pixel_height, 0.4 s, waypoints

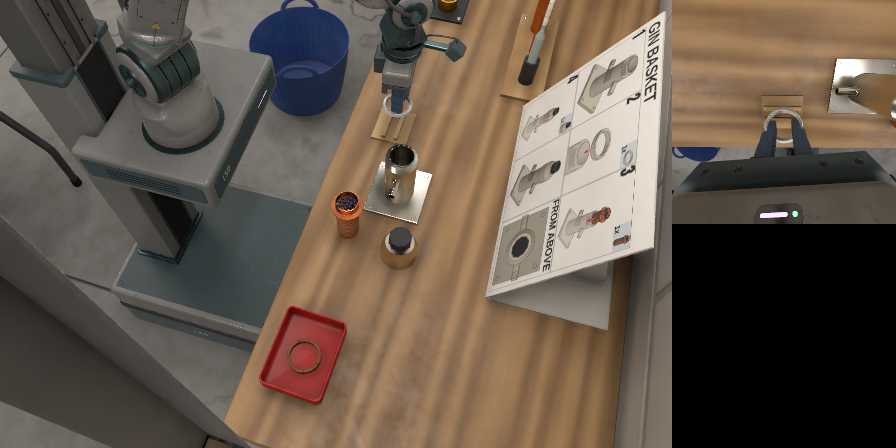R 81 808 715, 0 100 0, -23 0 -97, 21. Camera 889, -4 87 49, 100 4 0

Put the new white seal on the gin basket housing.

R402105143500508500503
